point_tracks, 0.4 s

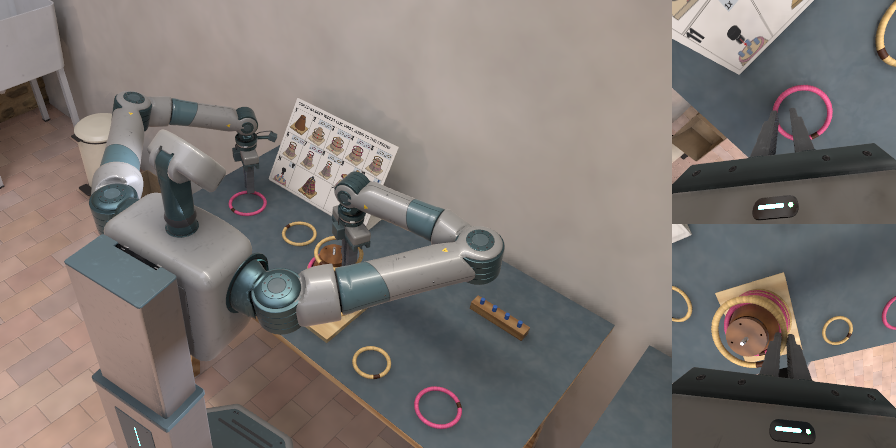R 33 112 1710, -3 74 67, 41 62 -67, 12. L -289 -124 2167, -4 74 67, 32 64 -70, 22. Base. Camera 1410, 4 -74 -67
0: (349.6, 231.9, 1.630)
1: (345.0, 261.4, 1.720)
2: (350.1, 269.3, 1.699)
10: (246.6, 156.8, 2.087)
11: (250.0, 189.6, 2.153)
12: (247.2, 182.1, 2.182)
base: (0.000, 0.000, 0.000)

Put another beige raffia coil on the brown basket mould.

0: (345.3, 243.1, 1.650)
1: (341.4, 273.1, 1.737)
2: (344.6, 278.2, 1.724)
10: (246.7, 156.8, 2.087)
11: (250.0, 189.6, 2.153)
12: (247.2, 182.1, 2.182)
